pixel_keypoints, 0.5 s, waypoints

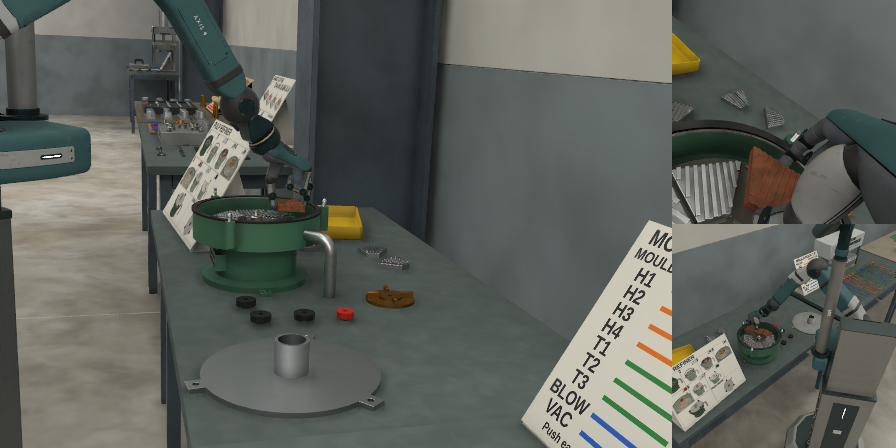R -97 -46 1597, -9 91 40, 96 -2 27, 29, tips 15 16 124, 17 76 125, 6 45 63. Base. Camera 482, 4 -97 -23

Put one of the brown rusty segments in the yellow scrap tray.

R454354467442441470459440466t504533491i502467490m500500500 B500500500
